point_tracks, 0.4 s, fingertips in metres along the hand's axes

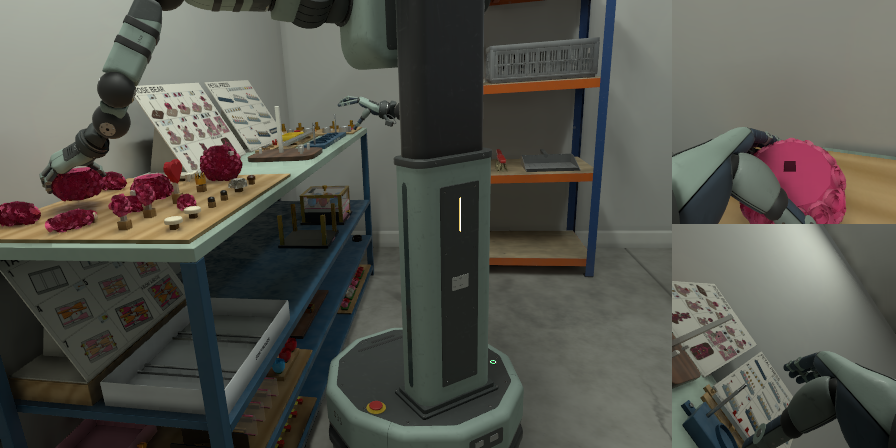R 44 -390 1787, -81 47 35, -56 -80 -23, 81, tips 13 -10 103, 18 89 104, 3 89 105, -11 90 102. L -584 -100 1099, -24 56 79, 90 -18 40, 81, tips 13 21 98, 18 -88 104, 3 -89 105, -11 -87 103. Base. Camera 1026, -7 -96 -28
0: (375.0, 96.3, 1.744)
1: (354.8, 126.6, 1.798)
2: (339.3, 103.1, 1.775)
3 thumb: (0.013, -0.010, 0.103)
4 index: (0.018, 0.089, 0.104)
5 middle: (0.003, 0.089, 0.105)
6 ring: (-0.011, 0.090, 0.102)
10: (61.4, 140.5, 1.004)
11: (97.0, 174.8, 1.119)
12: (46.7, 181.5, 1.078)
13 thumb: (0.013, 0.021, 0.098)
14 index: (0.018, -0.088, 0.104)
15 middle: (0.003, -0.089, 0.105)
16 ring: (-0.011, -0.087, 0.103)
base: (0.000, 0.000, 0.000)

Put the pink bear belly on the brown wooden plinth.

0: (374.8, 96.6, 1.744)
1: (354.7, 126.9, 1.798)
2: (339.2, 103.4, 1.775)
10: (59.9, 127.9, 0.997)
11: (95.8, 163.6, 1.112)
12: (45.2, 169.9, 1.072)
13 thumb: (0.011, 0.014, 0.100)
14 index: (0.017, -0.080, 0.106)
15 middle: (0.003, -0.080, 0.107)
16 ring: (-0.010, -0.085, 0.104)
